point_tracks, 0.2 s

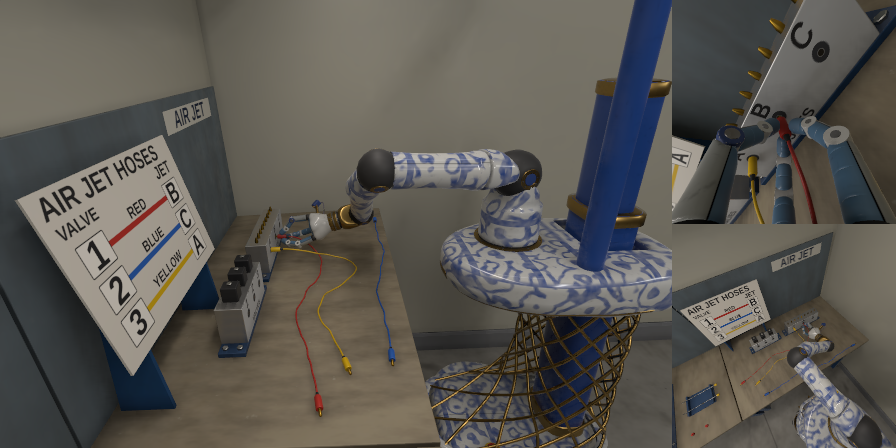R -159 38 1196, -95 29 14, 32 87 39, 13, tips 0 -14 147, 13 8 147, -13 8 147. Base. Camera 572, -6 -91 -41
0: (320.4, 224.1, 1.179)
1: (282.6, 230.5, 1.189)
2: (286.5, 239.5, 1.202)
3: (0.000, -0.014, 0.147)
4: (0.013, 0.008, 0.147)
5: (-0.013, 0.008, 0.147)
base: (0.000, 0.000, 0.000)

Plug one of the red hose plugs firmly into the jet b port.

0: (320.2, 224.1, 1.179)
1: (282.7, 231.1, 1.190)
2: (286.0, 238.8, 1.201)
3: (0.000, -0.015, 0.147)
4: (0.011, 0.006, 0.147)
5: (-0.009, 0.005, 0.147)
